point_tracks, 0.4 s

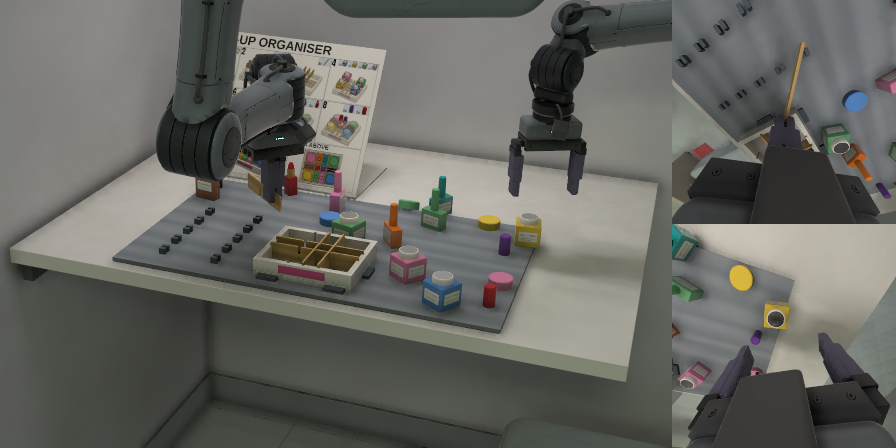R 356 -64 1771, -3 92 40, 99 -3 14, 94. L -109 -52 1771, -3 92 40, 87 -17 46, 2. Base. Camera 767, 3 -92 -40
0: (550.4, 118.8, 1.723)
1: (510.5, 186.5, 1.763)
2: (574.3, 184.7, 1.779)
10: (272.3, 125.8, 1.723)
11: (277.5, 191.4, 1.776)
12: (265.7, 193.4, 1.766)
base: (0.000, 0.000, 0.000)

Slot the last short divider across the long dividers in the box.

0: (550.5, 118.8, 1.723)
1: (510.7, 186.6, 1.763)
2: (574.5, 184.7, 1.779)
10: (280.3, 133.5, 1.687)
11: (285.8, 201.0, 1.737)
12: (273.9, 201.7, 1.733)
